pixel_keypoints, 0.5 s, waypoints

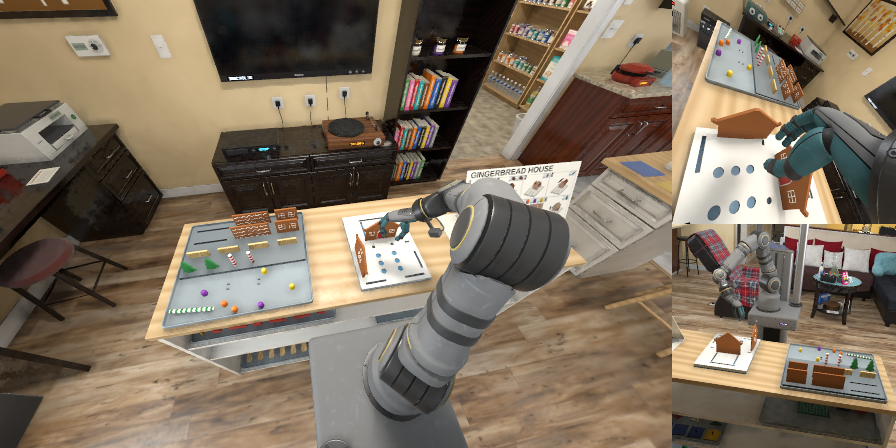R 168 34 686, -9 71 70, -88 -38 28, 29, tips 13 19 104, 20 60 105, 5 60 105. Base. Camera 1554, 0 -65 -76

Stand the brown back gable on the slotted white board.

R532479487534523504519525473t500500500i500500500m500500500
